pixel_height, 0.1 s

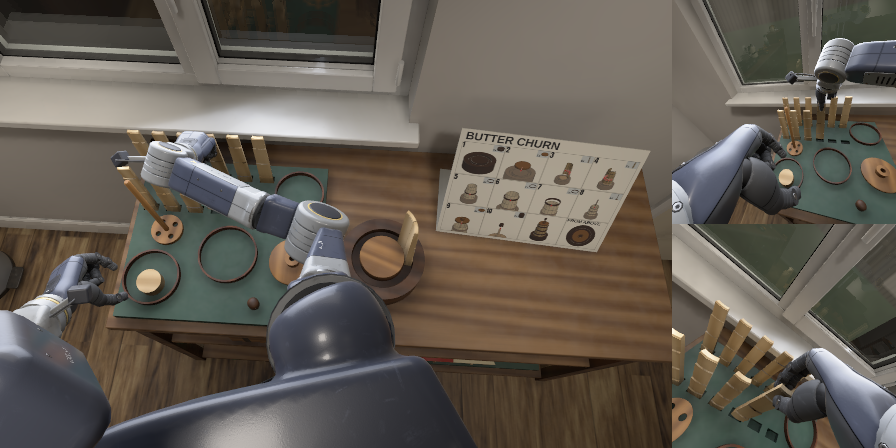R -312 953 540, 0 100 0, 6 0 100, 5, tips 15 37 125, 24 57 126, 6 56 126, -10 41 57, -21 40 52. L -391 829 237, 38 91 19, 46 0 -89, 29, tips 15 -16 124, 15 -77 126, 6 -43 74, -10 -40 66, -21 -39 59. Base. Camera 1195, 0 92 39, 100 0 0

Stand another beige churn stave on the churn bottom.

R198157283500490500495t503524490i498488495m499486493r499500500l500500500 L115280366500500500501t500500500i500500500m500500500r500500500l501500500 B500500500
